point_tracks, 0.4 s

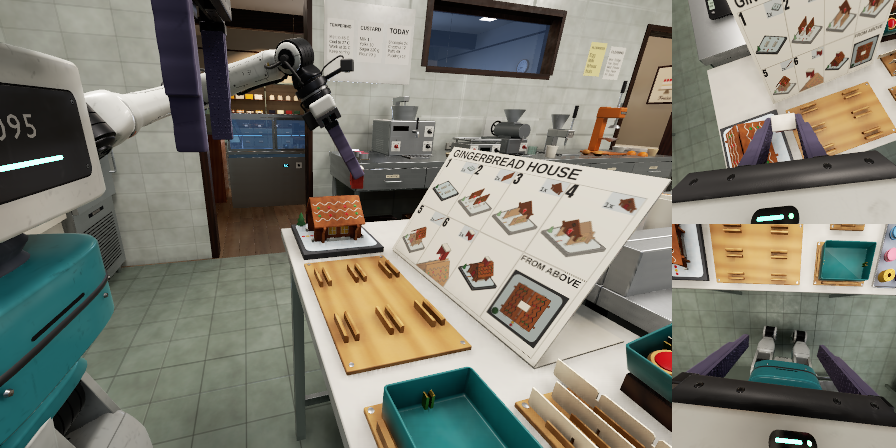R -134 -97 326, -2 94 33, 16 33 -93, 128. L 44 -120 689, 49 81 32, 6 33 -94, 41. Camera 1193, 2 -94 -33
0: (194.0, -2.5, 0.286)
1: (221.9, 128.6, 0.394)
2: (188.9, 137.0, 0.257)
10: (328.3, 120.2, 0.651)
11: (356.4, 171.9, 0.660)
12: (353.0, 167.3, 0.718)

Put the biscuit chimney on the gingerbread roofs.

0: (193.7, -2.7, 0.286)
1: (221.7, 128.5, 0.394)
2: (188.7, 136.7, 0.257)
10: (317.7, 120.1, 0.698)
11: (345.3, 167.5, 0.719)
12: (339.4, 163.8, 0.772)
